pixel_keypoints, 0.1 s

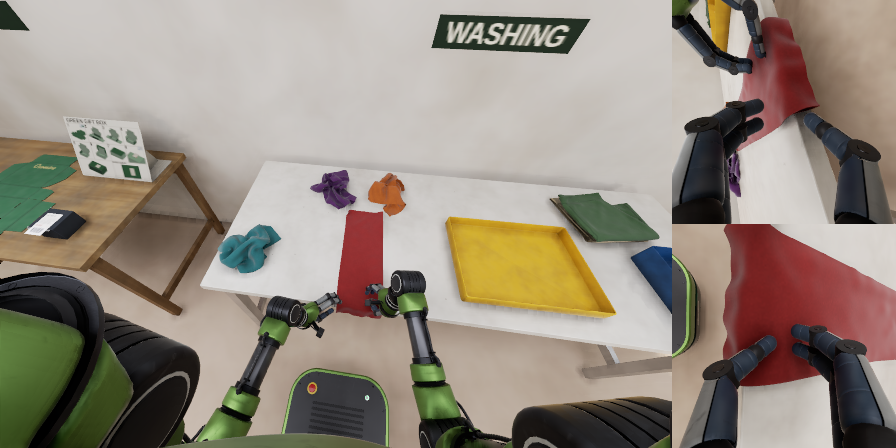R 128 270 850, -34 14 93, -3 -99 14, 16, tips 0 -17 146, 12 16 146, -12 16 147. L -9 293 830, 73 -3 68, -38 81 44, 44, tips 0 31 145, 12 -30 146, -12 -30 146. Base. Head 8 52. Camera 861, 0 -62 -79

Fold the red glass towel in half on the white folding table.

R552616502534618501533598502t500497501i500500500m500501499 L467641502490631507497610502t500502500i500497500m500498500 B500500500
